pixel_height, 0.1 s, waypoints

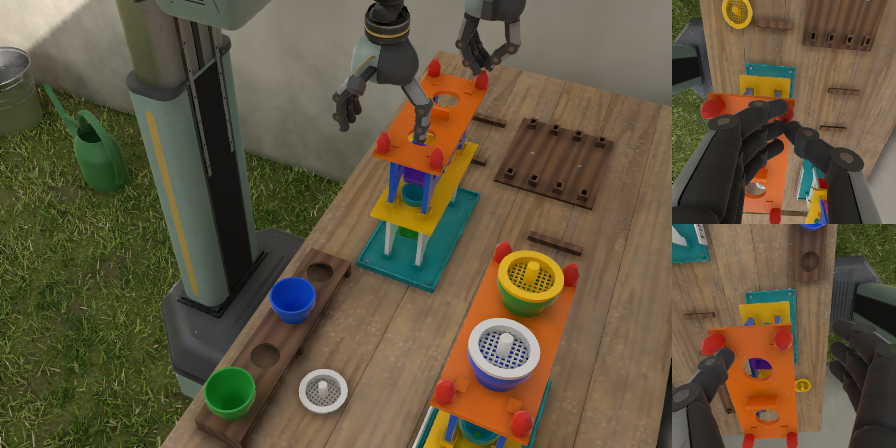R 63 618 797, 1 100 0, -90 1 44, 94, tips 0 -59 146, 23 53 147, 0 53 147, -23 54 147. L 240 616 961, 0 100 1, 90 0 -44, 0, tips 0 9 145, 23 -6 147, 0 -7 147, -23 -6 147. Base. Camera 943, -1 72 69, 100 1 0

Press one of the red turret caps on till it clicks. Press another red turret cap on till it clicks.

R382122325500498500493t500503500i500496500m500496500r500496500 L484059326500499500500t500491496i500505498m500506497r500505498 B500500500
